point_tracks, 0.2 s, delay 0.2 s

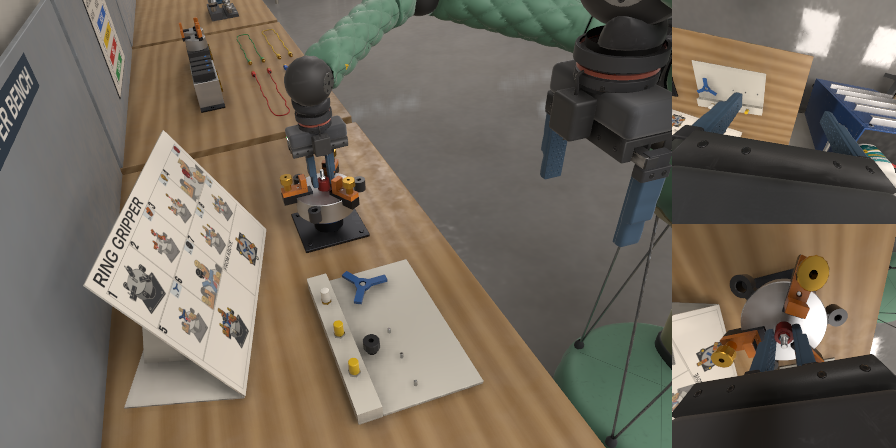R -27 -92 1053, 10 79 61, 95 -26 17, 24. L 246 -27 507, 10 79 61, 24 57 -78, 110. Camera 686, -10 -79 -61
0: (314.1, 124.6, 0.981)
1: (311.4, 180.4, 1.049)
2: (331.9, 175.2, 1.057)
10: (612.9, 78.0, 0.434)
11: (631.0, 234.2, 0.456)
12: (548.4, 163.3, 0.558)

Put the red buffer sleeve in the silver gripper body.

0: (314.4, 125.1, 0.981)
1: (308.2, 181.7, 1.049)
2: (335.7, 174.7, 1.059)
10: (612.4, 78.1, 0.435)
11: (630.5, 234.3, 0.456)
12: (547.9, 163.4, 0.558)
